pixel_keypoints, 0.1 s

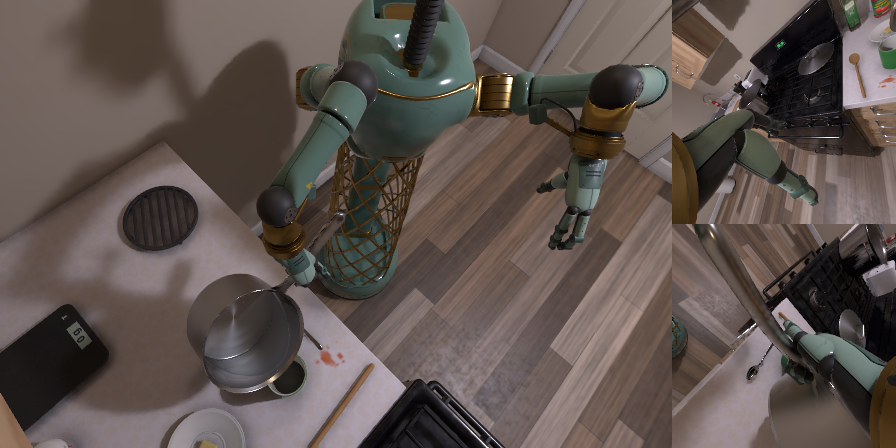R -82 84 692, -36 19 91, 55 83 4, 0, tips 52 83 65, 17 29 57, 3 33 58. L 340 -13 606, -5 44 90, 0 -90 44, 81, tips 13 10 103, 18 -89 104, 3 -89 105. Camera 875, 5 -44 -90

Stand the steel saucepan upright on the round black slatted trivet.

R476555497451560495457574495t502498501i501502494m501501493 L761423500
